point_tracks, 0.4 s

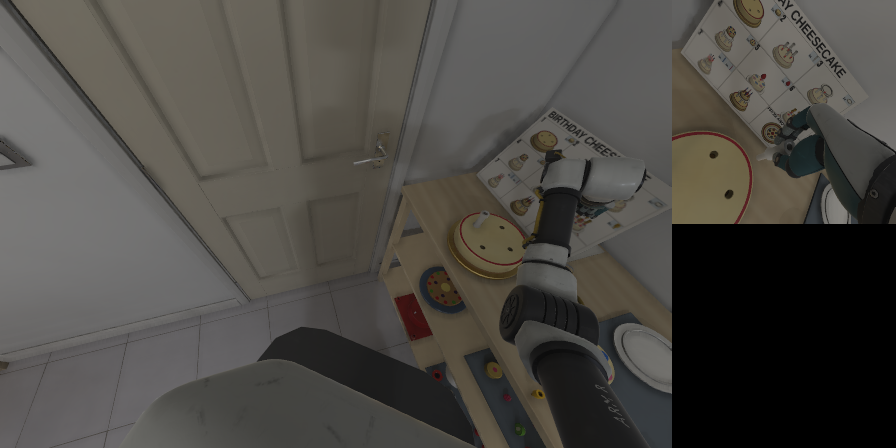R 586 -22 651, 0 60 80, 85 -42 31, 11, tips 15 32 124, 23 55 125, 6 60 126, -10 43 56, -21 41 51. Base. Camera 695, 0 -59 -81
0: (596.6, 181.3, 0.555)
1: (554.6, 217.2, 0.646)
2: (561.3, 212.4, 0.656)
3: (0.015, 0.032, 0.124)
4: (0.023, 0.055, 0.125)
5: (0.006, 0.060, 0.126)
6: (-0.010, 0.043, 0.056)
7: (-0.021, 0.041, 0.051)
base: (0.000, 0.000, 0.000)

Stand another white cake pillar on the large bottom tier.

0: (597.5, 181.8, 0.553)
1: (556.4, 216.8, 0.647)
2: (560.8, 213.6, 0.653)
3: (0.015, 0.041, 0.123)
4: (0.023, 0.054, 0.125)
5: (0.006, 0.054, 0.123)
6: (-0.010, 0.042, 0.057)
base: (0.001, 0.011, 0.056)
